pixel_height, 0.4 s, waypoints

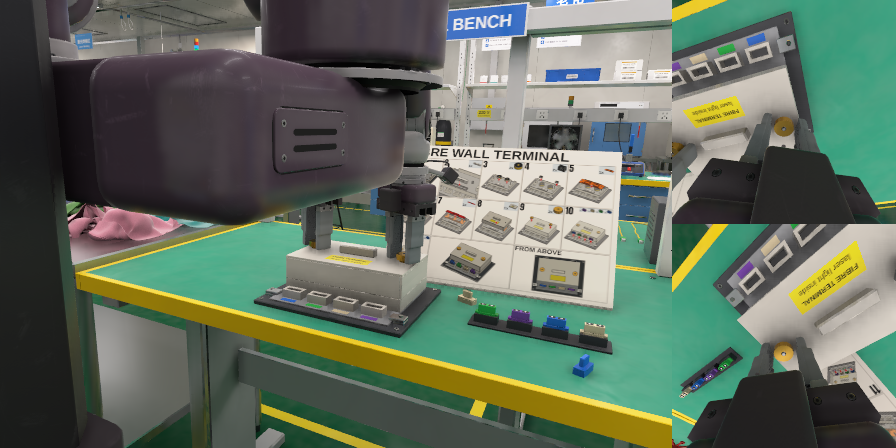R 120 216 782, 1 100 0, -58 1 81, 35. L -33 216 864, 0 100 0, -59 0 81, 35. Base. Camera 308, 0 21 98, 100 -2 0

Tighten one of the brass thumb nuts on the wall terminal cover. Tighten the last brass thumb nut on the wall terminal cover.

R403252092500500500465 L315239092500500500465 B500500500
